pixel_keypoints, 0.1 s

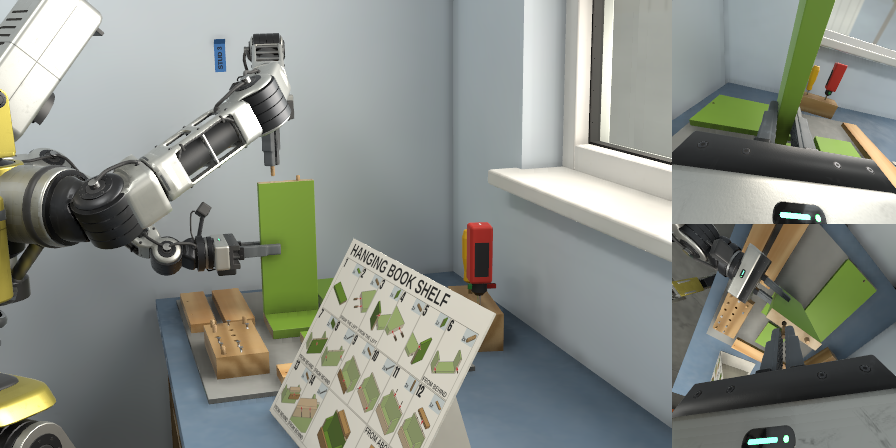R -124 -125 1840, 3 98 21, 45 -20 87, 6. L -123 47 1877, 97 -7 21, 23 20 -95, 18. Base. Camera 613, -3 -98 -22

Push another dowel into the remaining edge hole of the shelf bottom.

R433311500433406502438403499 L377542500438537505437534496 B500500500
